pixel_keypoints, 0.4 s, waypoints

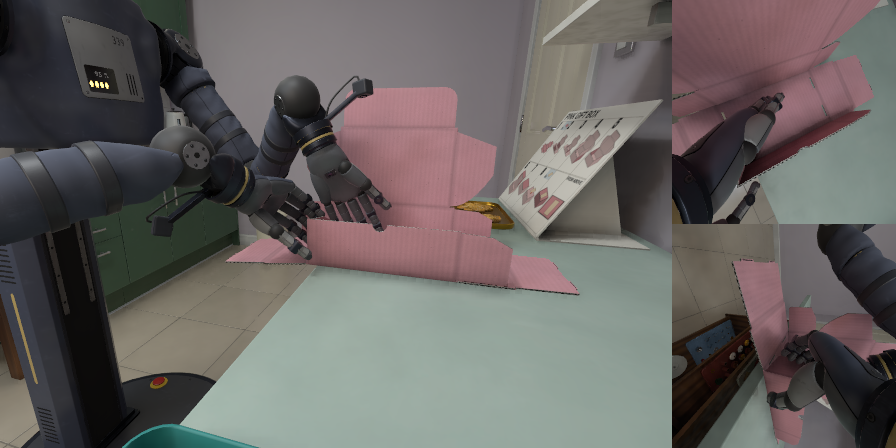R -47 31 537, 73 66 17, 2 -27 96, 62, tips 15 8 124, 21 86 125, 4 85 125, -13 88 122, -28 88 109. L 44 -3 515, 29 79 -53, -34 -43 -83, 29, tips 55 -104 74, 27 -143 97, 4 -154 102, -18 -145 97, -40 -123 85. Base. Camera 1011, 1 -96 -27

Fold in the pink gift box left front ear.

R415453498470542503475518495t500500500i500500500m500500500r500498500l500501500 L505428509524496502532517492t501500500i500499499m500500500r489511509l500500500 B500500500
